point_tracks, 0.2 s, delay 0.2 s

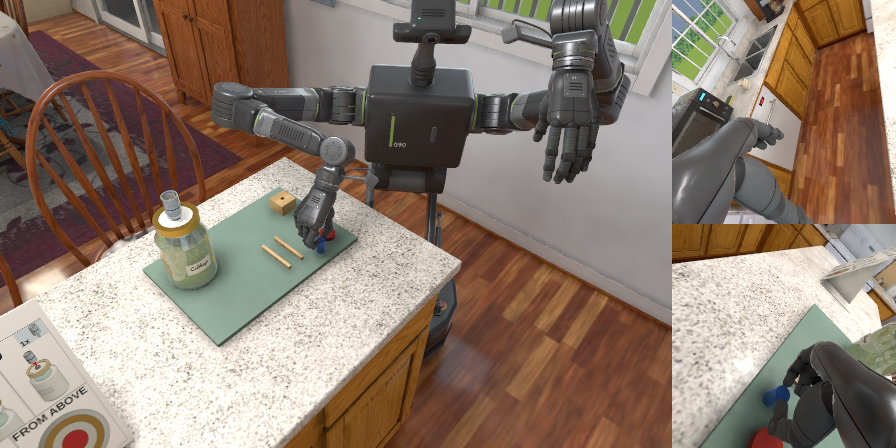R -40 44 1115, 0 73 68, -54 57 -61, 8, tips 18 29 106, 18 61 107, 6 44 74, -10 40 66, -21 39 59. L 359 -119 796, 0 73 68, 12 -68 73, 96, tips 15 12 123, 21 -106 124, 4 -106 125, -13 -107 122, -28 -104 102. Base. Camera 832, 0 -73 -68
0: (317.0, 203.6, 1.033)
1: (321.8, 237.9, 1.123)
2: (315.1, 245.0, 1.106)
3: (0.018, 0.029, 0.106)
4: (0.018, 0.061, 0.107)
5: (0.006, 0.044, 0.074)
6: (-0.010, 0.040, 0.066)
7: (-0.021, 0.039, 0.059)
10: (567.7, 88.5, 0.714)
11: (537.3, 135.2, 0.838)
12: (551.2, 173.7, 0.753)
13: (0.015, 0.012, 0.123)
14: (0.021, -0.106, 0.124)
15: (0.004, -0.106, 0.125)
16: (-0.013, -0.107, 0.122)
17: (-0.028, -0.104, 0.102)
base: (0.000, 0.000, 0.000)

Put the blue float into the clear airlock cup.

0: (316.8, 201.7, 1.028)
1: (320.7, 237.4, 1.116)
2: (315.9, 242.4, 1.104)
3: (0.018, 0.034, 0.104)
4: (0.019, 0.056, 0.106)
5: (0.006, 0.044, 0.069)
6: (-0.010, 0.040, 0.061)
7: (-0.021, 0.040, 0.055)
10: (567.7, 88.4, 0.714)
11: (537.2, 135.1, 0.838)
12: (551.2, 173.7, 0.754)
